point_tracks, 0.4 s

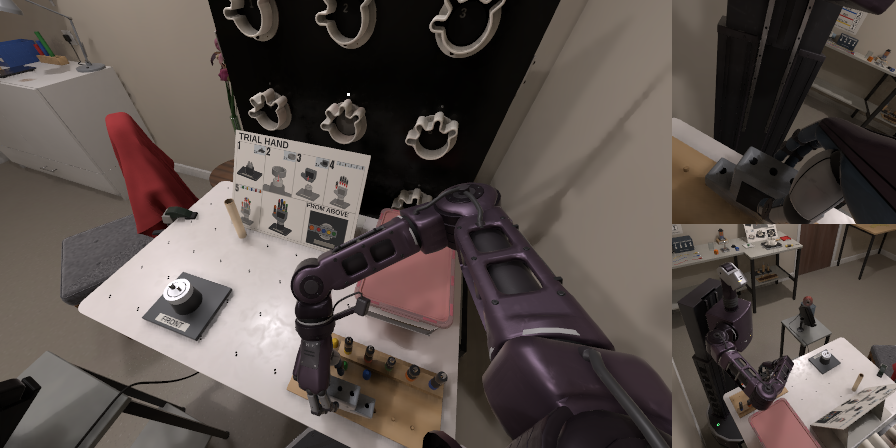R -1 286 443, 33 73 59, -33 68 -66, 38, tips 13 14 105, 20 64 106, 5 65 105, -8 34 56, -18 33 50. Base. Head -14 46. Camera 613, 0 -70 -72
0: (307.4, 357.0, 0.372)
1: (339.7, 368.1, 0.462)
2: (328.7, 404.8, 0.424)
3: (0.013, 0.014, 0.105)
4: (0.020, 0.064, 0.106)
5: (0.005, 0.065, 0.105)
6: (-0.008, 0.034, 0.056)
7: (-0.018, 0.033, 0.050)
base: (0.000, 0.000, 0.000)
head: (-0.239, 0.800)

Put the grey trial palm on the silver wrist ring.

0: (308.5, 358.4, 0.372)
1: (338.3, 376.6, 0.454)
2: (332.1, 397.4, 0.433)
3: (0.013, 0.021, 0.105)
4: (0.020, 0.053, 0.106)
5: (0.005, 0.056, 0.105)
6: (-0.009, 0.034, 0.056)
